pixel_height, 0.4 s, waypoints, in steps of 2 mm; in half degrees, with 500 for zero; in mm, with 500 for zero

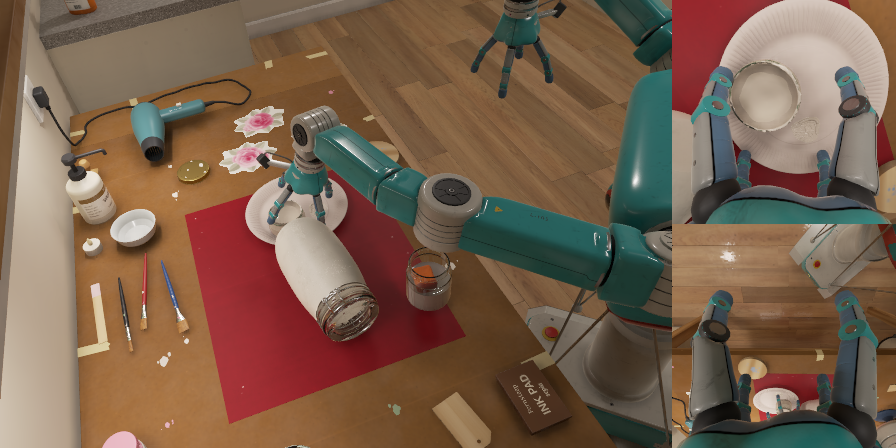R 286 620 967, 0 100 0, -42 0 -91, 126, tips 0 -73 123, 72 0 123, 0 72 123, -72 0 123. L -154 792 807, -27 96 7, -57 -22 79, 126, tips 0 72 123, 72 0 123, 0 -73 123, -72 0 123. Camera 1587, -7 72 69, 99 10 0

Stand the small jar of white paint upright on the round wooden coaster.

L299205399499498500500t500494500i494500500m500506500r506500500
